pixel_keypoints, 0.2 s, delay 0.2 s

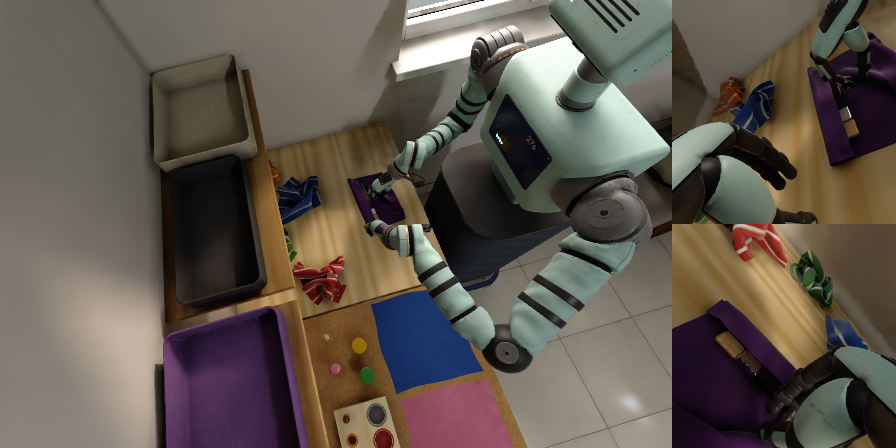R 149 -96 1049, 2 41 91, -95 30 -11, 6, tips 12 30 104, 17 48 105, 3 49 105. L 130 39 909, 7 40 92, 69 64 -33, 30, tips 13 -18 105, 18 -60 106, 3 -61 105. Base. Camera 955, -7 -40 -92

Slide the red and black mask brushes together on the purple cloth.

R545432506546457506537461505t500499501i500500500m500500500 L544494500547525502537511498t500500500i500500500m500501500 B500500500
